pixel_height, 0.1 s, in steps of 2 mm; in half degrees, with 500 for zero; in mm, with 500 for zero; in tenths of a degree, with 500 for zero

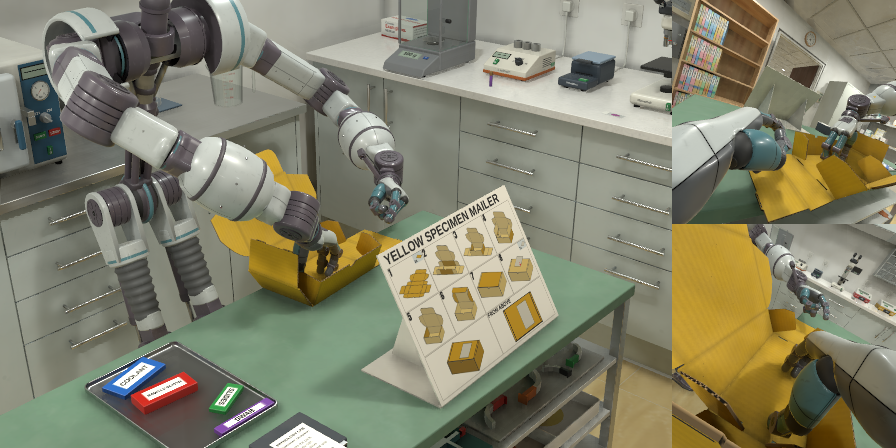R -79 1001 1861, -12 99 11, 56 -2 83, 73, tips 22 12 153, 30 105 155, 7 105 153. L 64 980 2094, -53 46 -71, -64 32 69, 0, tips 45 -96 117, 40 -136 149, 7 -50 80. Base. Camera 1905, -1 42 91, 100 2 0

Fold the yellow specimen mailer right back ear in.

R310279448500500501501t500500500i500499500m499500501 L369229460507502512500t500500500i501500500m500501500 B500500500
